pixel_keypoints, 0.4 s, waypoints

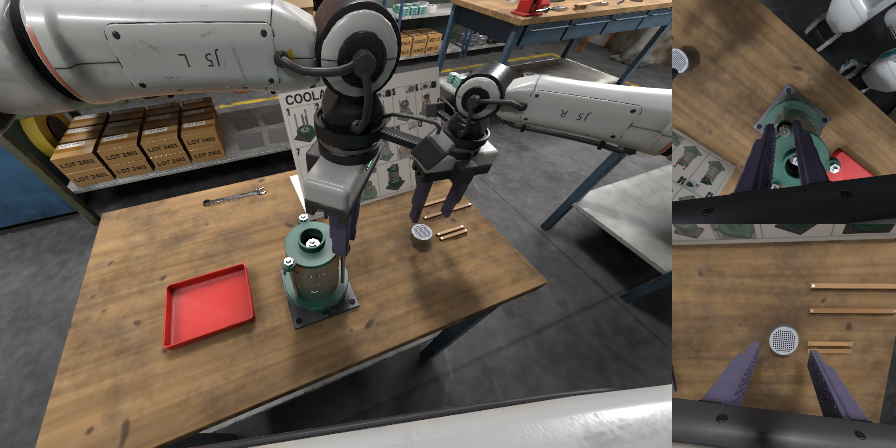R 208 -24 563, 0 63 77, 98 -16 13, 64. L 13 25 399, 0 64 77, -38 71 -59, 22. Base. Head -7 50. Camera 513, 0 -64 -77

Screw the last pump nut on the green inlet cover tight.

L510435499504532513510514487 B500500500
